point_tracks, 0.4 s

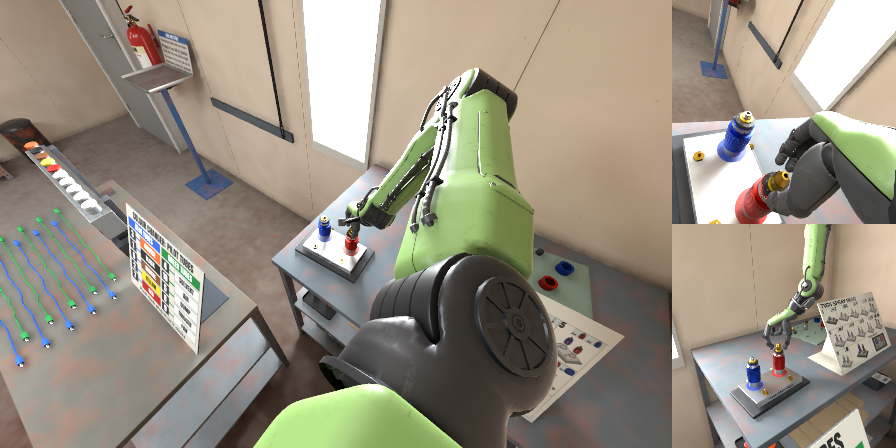R 52 15 830, -9 63 77, -13 -77 62, 32, tips 15 23 125, 24 70 125, 7 70 126, -10 40 65. Base. Head -52 50. Camera 1634, 0 -64 -77
0: (357.3, 201.4, 0.738)
1: (352.7, 234.2, 0.814)
2: (350.0, 221.5, 0.846)
3: (0.015, 0.023, 0.125)
4: (0.024, 0.070, 0.125)
5: (0.007, 0.070, 0.126)
6: (-0.010, 0.040, 0.065)
base: (0.000, 0.000, 0.000)
head: (-0.909, 0.873)

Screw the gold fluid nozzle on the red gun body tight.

0: (353.5, 200.5, 0.738)
1: (354.5, 233.5, 0.814)
2: (348.0, 221.6, 0.845)
